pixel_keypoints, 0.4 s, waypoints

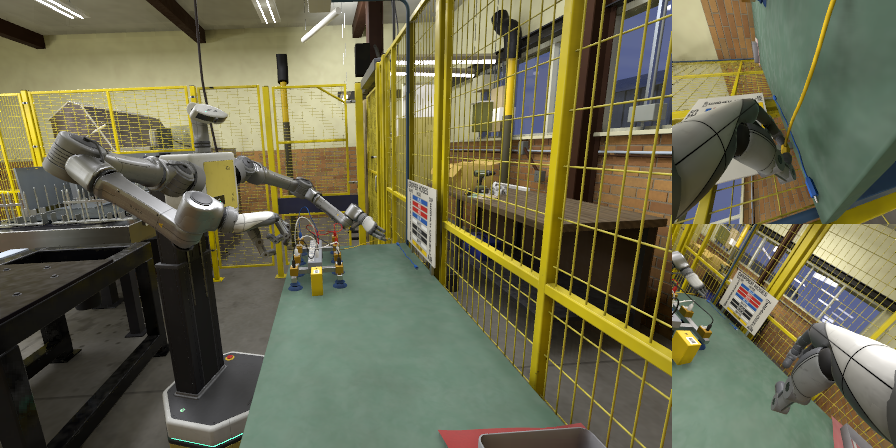R -146 66 897, 47 79 40, 77 -59 26, 12, tips 16 30 123, 18 71 124, 7 47 81, -11 43 72. L 256 78 1738, 84 53 8, 3 -19 98, 2, tips 17 -37 122, 19 -63 124, 7 -48 69, -11 -45 61. Base. Camera 1369, -4 -97 -22

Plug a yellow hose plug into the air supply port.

R419481500438543499450529501t500500500i500500500m500500500r500500500 L533482482551503476552504482t500494498i501507497m500500500r500500500 B500500500
